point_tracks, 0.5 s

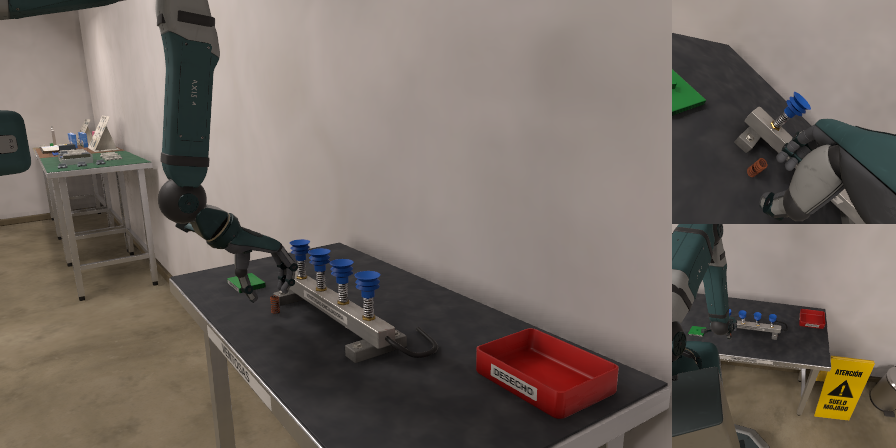R -126 121 1009, 16 94 30, 85 -28 44, 43, tips 15 18 124, 21 76 126, 4 75 125. Base. Camera 415, -4 -97 -24
0: (253.6, 227.3, 0.973)
1: (251.1, 294.2, 0.995)
2: (282.0, 282.8, 1.023)
3: (0.015, 0.018, 0.124)
4: (0.021, 0.076, 0.126)
5: (0.004, 0.075, 0.125)
base: (0.000, 0.000, 0.000)

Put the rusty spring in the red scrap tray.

0: (255.8, 243.7, 0.999)
1: (260.1, 306.6, 1.029)
2: (283.8, 295.4, 1.051)
3: (0.015, 0.021, 0.124)
4: (0.021, 0.070, 0.126)
5: (0.004, 0.071, 0.125)
